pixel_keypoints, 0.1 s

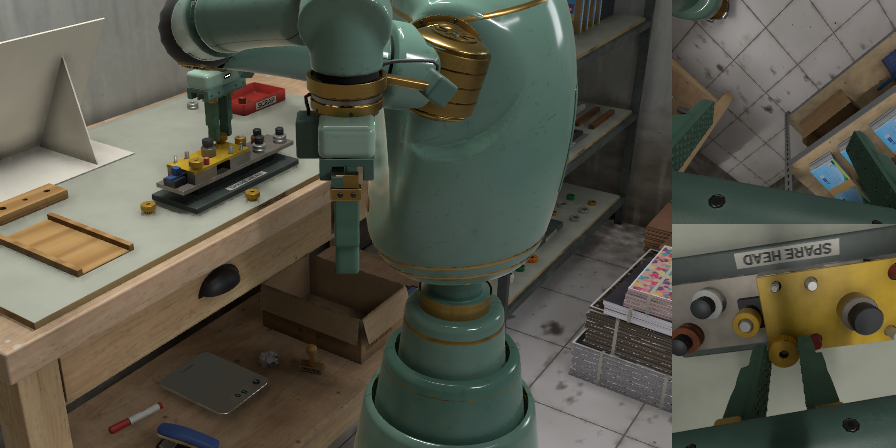R -210 -168 1587, 1 90 43, -51 38 -78, 24. L 11 5 823, 1 90 43, -1 44 -90, 110. Base. Camera 638, -1 -90 -43

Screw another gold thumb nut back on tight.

R380263500392357495376362506 L510325500 B500500500
